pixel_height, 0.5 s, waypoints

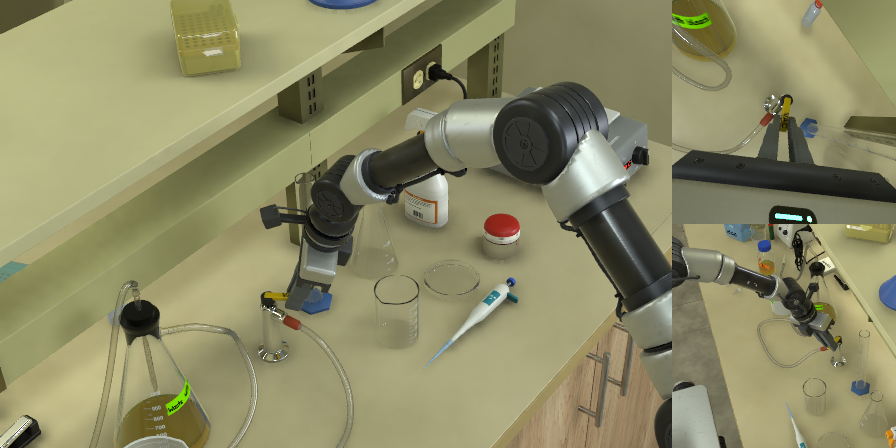R -113 1093 1302, -31 91 28, 9 -27 96, 15. Camera 1209, -3 59 80, 100 5 0

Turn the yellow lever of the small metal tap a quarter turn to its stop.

R293288117516456485485
